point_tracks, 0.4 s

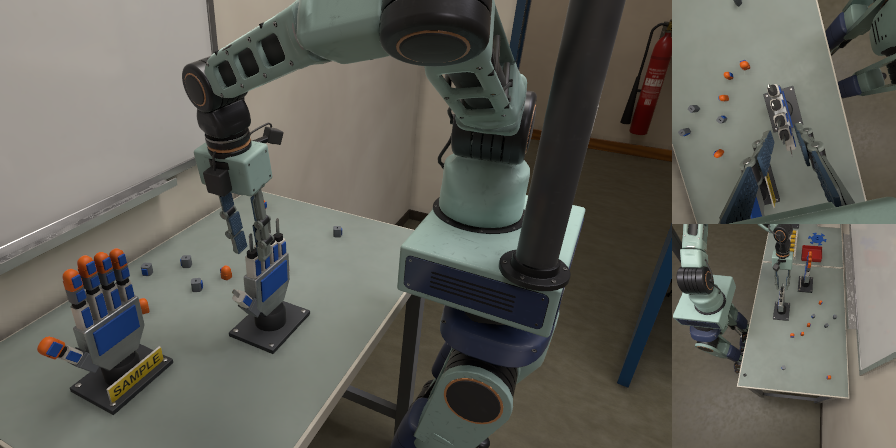R -142 33 852, 7 80 60, 88 23 -41, 38. Base. Camera 644, 1 -88 -48
0: (236.8, 181.6, 0.780)
1: (235.9, 238.2, 0.864)
2: (264.3, 246.9, 0.840)
base: (0.000, 0.000, 0.000)

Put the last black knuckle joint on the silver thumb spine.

0: (233.6, 164.1, 0.765)
1: (233.0, 223.4, 0.849)
2: (261.9, 231.9, 0.824)
